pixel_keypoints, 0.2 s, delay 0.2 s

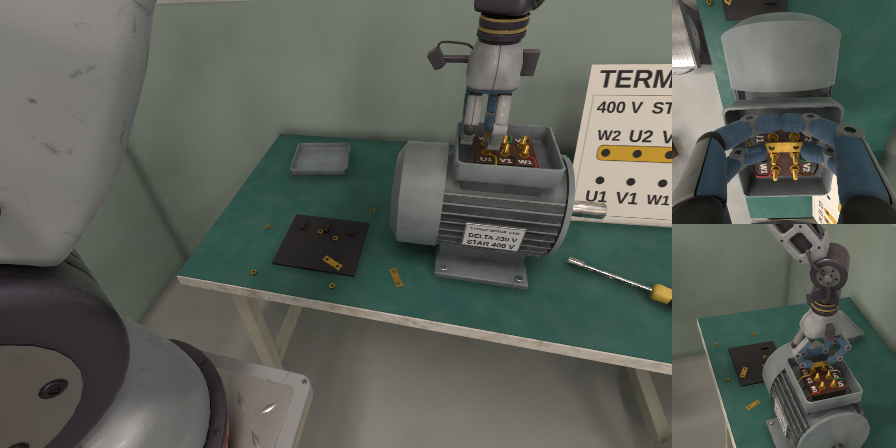R 227 -137 568, 7 73 68, 26 -67 69, 0, tips 18 -9 130, 18 3 130, -18 25 130, -18 -26 130. Base. Camera 535, -7 -73 -68

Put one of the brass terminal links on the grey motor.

R656259503639380500639368506t500502499i500497498m500496498r500504498 B500500500
